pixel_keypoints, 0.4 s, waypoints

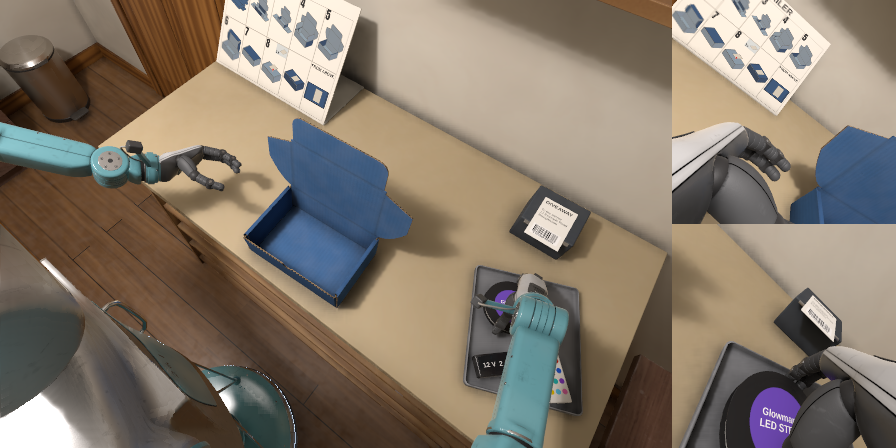R 363 168 828, 0 49 87, 62 -68 39, 96, tips 15 -19 120, 21 107 123, 4 104 125. L -236 -106 864, 90 43 5, -27 65 -71, 62, tips 15 -8 124, 21 -85 125, 4 -85 126. Base. Camera 833, 1 -49 -87

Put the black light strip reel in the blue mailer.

R698588500661649502683590499t500520504i499480505m500492501 L340390500381443497400409502t500500500i500500500m500500500 B500500500
